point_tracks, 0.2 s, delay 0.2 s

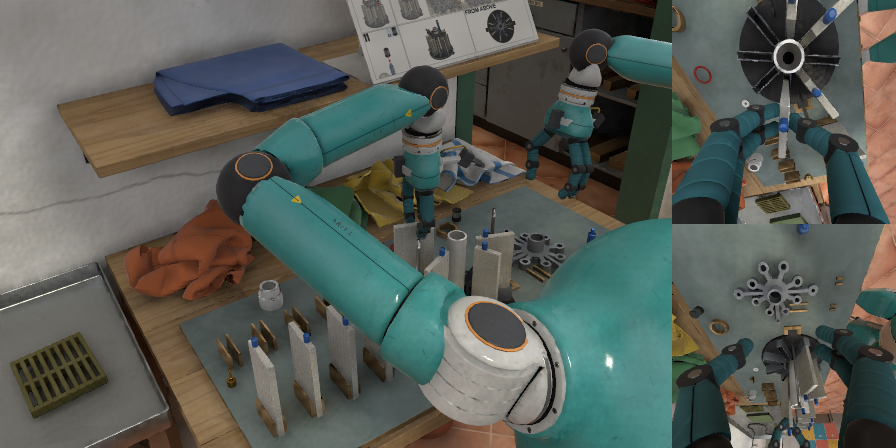R 391 -79 1145, -16 90 41, 51 43 -75, 69, tips 0 -44 146, 12 42 147, -12 43 146. L 137 5 1024, 6 83 56, 14 54 -83, 4, tips 0 11 145, 12 -10 146, -12 -10 146. Base. Camera 753, -6 -85 -53
0: (569.0, 116.3, 1.096)
1: (530.5, 171.1, 1.178)
2: (567.8, 189.4, 1.112)
3: (0.000, -0.044, 0.146)
4: (0.012, 0.042, 0.147)
5: (-0.012, 0.043, 0.146)
10: (420.5, 161.1, 0.957)
11: (420.9, 230.0, 1.014)
12: (417.2, 222.1, 1.034)
13: (0.000, 0.011, 0.145)
14: (0.012, -0.010, 0.146)
15: (-0.012, -0.010, 0.146)
base: (0.000, 0.000, 0.000)

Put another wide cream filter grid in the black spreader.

0: (569.0, 116.4, 1.096)
1: (530.4, 171.1, 1.178)
2: (567.9, 189.6, 1.111)
4: (0.012, 0.043, 0.147)
10: (421.8, 162.3, 0.958)
11: (422.0, 230.4, 1.016)
12: (418.9, 223.7, 1.033)
13: (0.000, -0.013, 0.131)
14: (0.012, 0.009, 0.137)
15: (-0.012, 0.010, 0.136)
